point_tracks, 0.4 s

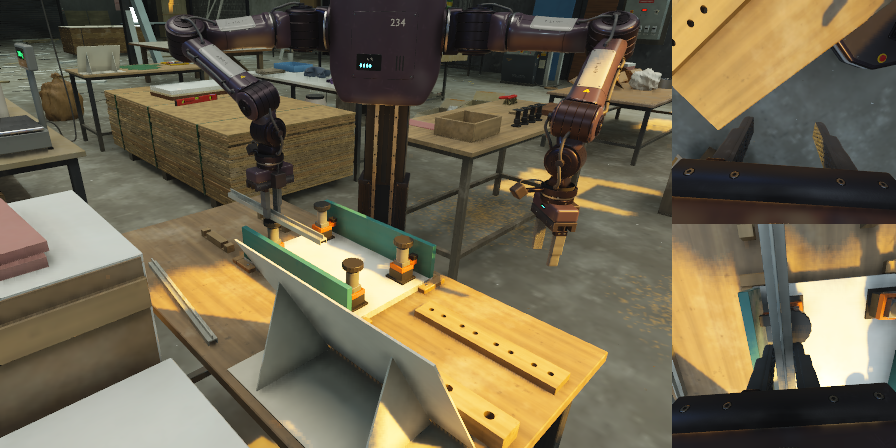R -162 -31 1186, -1 91 42, 74 -27 62, 20. L 453 60 1014, -1 91 41, -2 -41 91, 68. Base. Camera 625, 1 -91 -42
0: (268.8, 165.4, 1.136)
1: (264.4, 212.9, 1.174)
2: (277.5, 208.9, 1.198)
10: (555.2, 199.2, 0.964)
11: (535.6, 241.6, 1.054)
12: (552.8, 260.6, 0.974)
base: (0.000, 0.000, 0.000)

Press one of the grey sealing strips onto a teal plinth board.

0: (271.0, 167.6, 1.121)
1: (269.8, 214.6, 1.165)
2: (276.4, 212.5, 1.177)
10: (555.0, 199.0, 0.964)
11: (535.4, 241.4, 1.054)
12: (552.6, 260.4, 0.974)
